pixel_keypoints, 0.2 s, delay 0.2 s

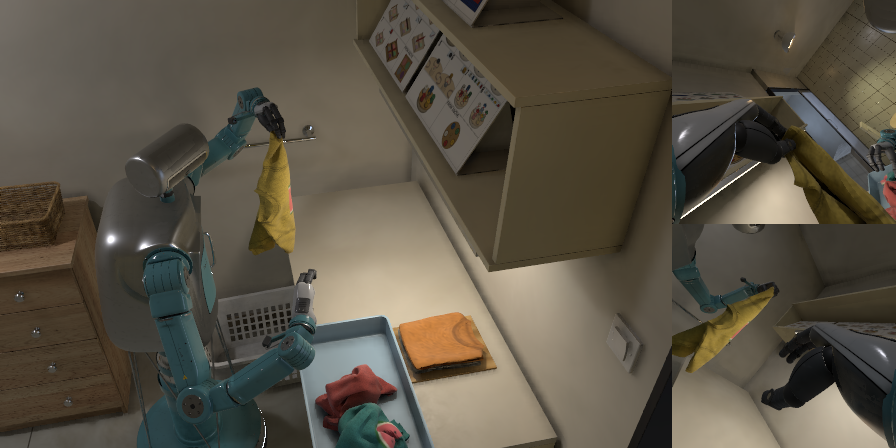R -72 176 1617, 15 -8 99, 6 -99 -9, 59, tips 15 10 125, 22 84 126, 4 84 126. L -161 -250 1739, 45 86 -25, -25 39 89, 0, tips 21 -49 121, 21 -59 126, 5 -46 121. Base. Camera 1378, -3 -80 -60

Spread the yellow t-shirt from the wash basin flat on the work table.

R462613499471623500473574499t500500500i500500500m500500500 L425316499442370500443365500t500473483i498529486m500504498 B501498500
